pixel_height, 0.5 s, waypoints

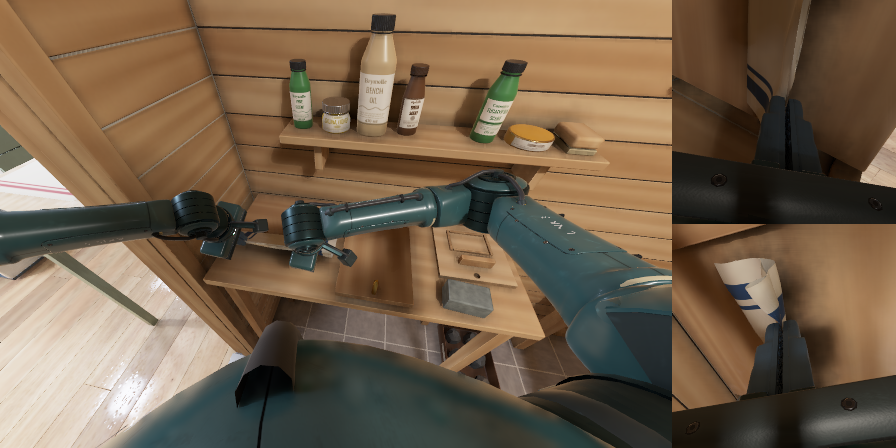R -59 445 344, -4 88 47, -21 46 -86, 2. L -236 443 374, -4 88 48, -21 46 -86, 2. Base. Head -12 46. Camera 515, 0 72 70, 100 0 0

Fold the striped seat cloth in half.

R309260051511501493498 L239250051510501493498 B500500500
